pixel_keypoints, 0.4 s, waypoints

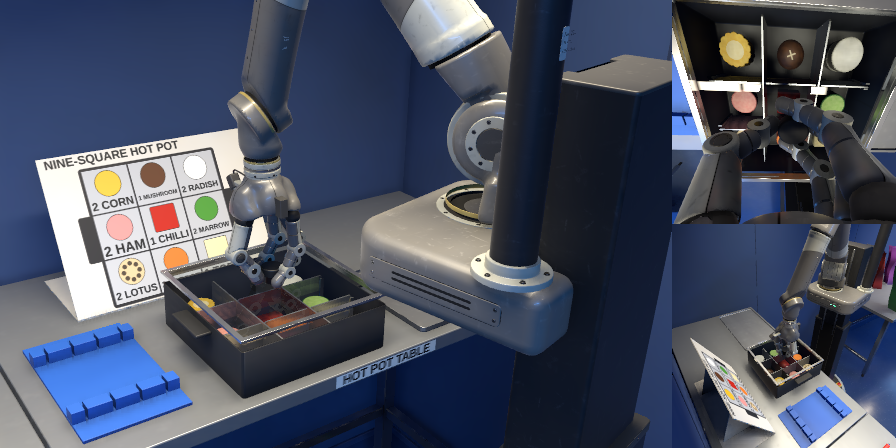R -119 80 1351, 0 92 40, 81 -23 54, 32, tips 0 -18 175, 30 -2 174, 0 38 178, -30 3 177. Base. Camera 725, 3 -92 -38

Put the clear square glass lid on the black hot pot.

R427480503420580506439572500t500516494i500500500m500475493r500501501 B500500500
